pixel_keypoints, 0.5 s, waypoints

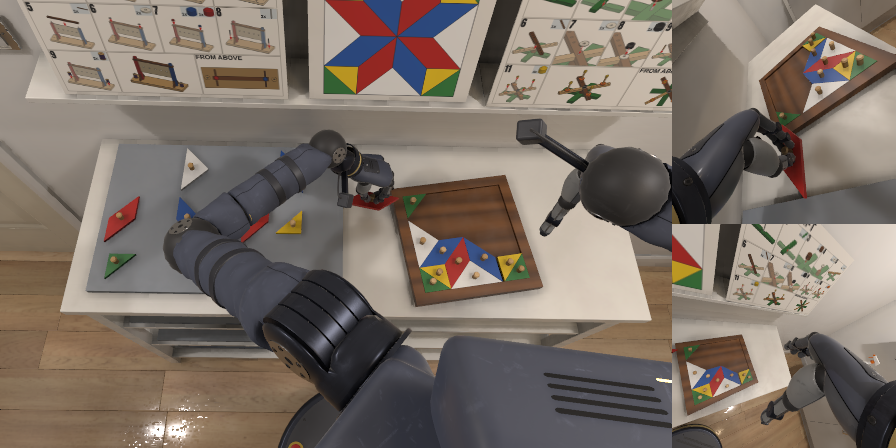R 322 -35 676, -3 41 91, 65 -69 33, 96, tips 15 -12 123, 21 106 124, 4 106 125, -13 107 122, -28 104 102. L 83 -62 1112, -3 42 91, -99 13 -9, 6, tips 16 -35 125, 23 -55 125, 7 -57 126, -10 -41 63, -22 -39 57. Base. Camera 1057, 3 -41 -91

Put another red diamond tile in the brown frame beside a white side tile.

R777390500709504500750420500 L599441487584478490592480487t499496499i500501499m500504498r500500500l501500501 B500500500
